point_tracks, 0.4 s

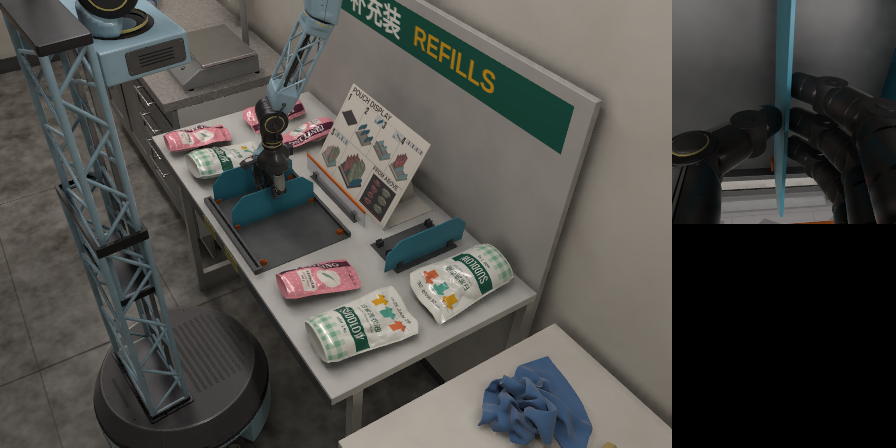R -192 -104 1946, -6 70 72, -50 -64 58, 0, tips 0 -13 175, 30 10 178, 0 10 178, -30 11 178. Camera 1301, 0 -75 -66
0: (271.4, 158.7, 1.860)
1: (273.4, 191.0, 1.940)
2: (270.5, 186.9, 1.952)
3: (0.000, -0.013, 0.175)
4: (0.030, 0.010, 0.178)
5: (0.000, 0.010, 0.178)
6: (-0.030, 0.011, 0.178)

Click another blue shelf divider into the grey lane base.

0: (271.4, 159.3, 1.861)
1: (274.7, 193.2, 1.936)
2: (269.2, 185.8, 1.958)
3: (0.000, -0.023, 0.176)
4: (0.030, 0.021, 0.178)
5: (0.000, 0.020, 0.178)
6: (-0.030, 0.021, 0.178)
